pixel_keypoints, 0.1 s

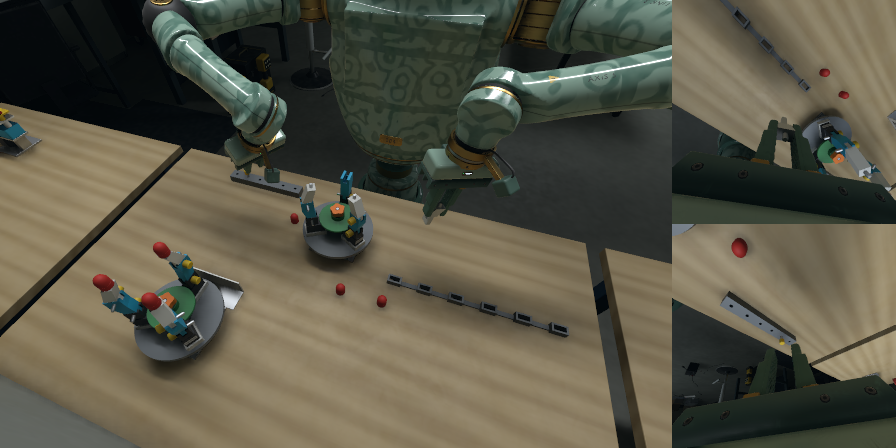R -189 -136 707, -30 23 93, -77 51 -38, 21. L 186 -29 578, -13 64 76, -97 6 -22, 19. Base. Camera 615, -2 -62 -79

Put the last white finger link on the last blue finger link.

R409395574419401563403407574 L594371516564445525573448514 B500500500
